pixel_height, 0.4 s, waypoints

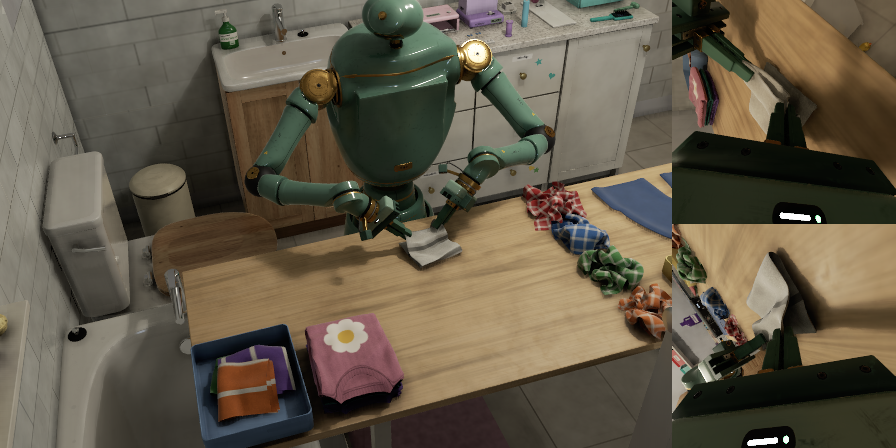R 105 1191 1462, 74 68 5, -68 74 1, 3. L 196 1197 1502, -62 67 -40, 49 74 47, 3. Base. Camera 1243, -4 62 79, 100 7 0

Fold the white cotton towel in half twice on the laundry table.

R407230072523515496501 L442220071514485516501 B500500500
